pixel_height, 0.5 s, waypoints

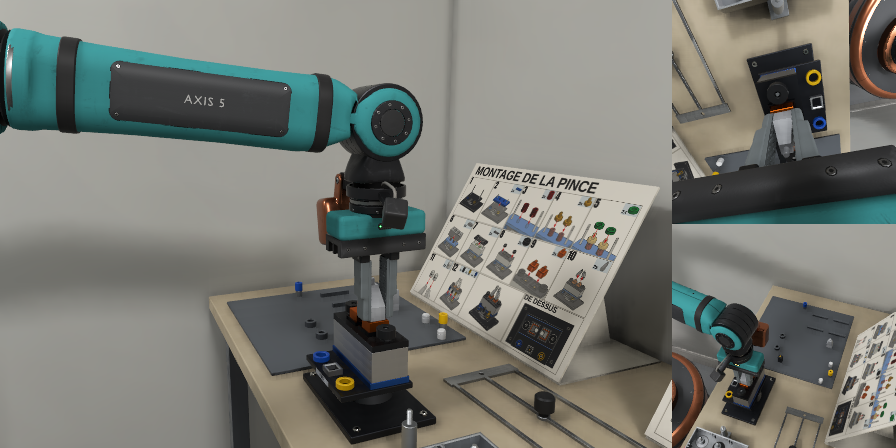R 47 231 637, 0 100 0, -92 0 -38, 19. Camera 364, 0 19 98, 100 1 0

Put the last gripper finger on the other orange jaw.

R374298144500500500515
